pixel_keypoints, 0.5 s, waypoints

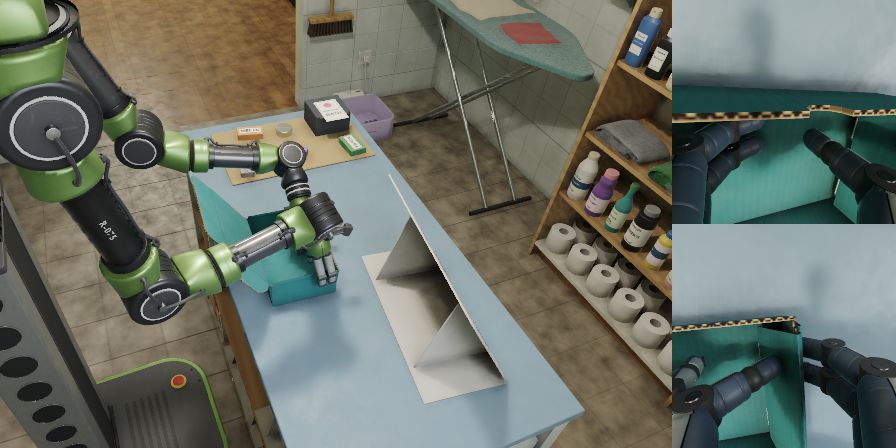R -32 118 1272, 11 78 62, 35 55 -76, 9, tips 0 -9 139, 12 18 144, -12 17 144. L -73 72 1366, 8 90 43, 35 38 -86, 33, tips 0 25 145, 12 -25 147, -12 -25 147. Base. Camera 1025, 6 -72 -69

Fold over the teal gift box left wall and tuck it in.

R486532499485581501488590507t500514493i500481493m500482493 L464481507473555501465538511t500501500i500487503m500478503 B500500500
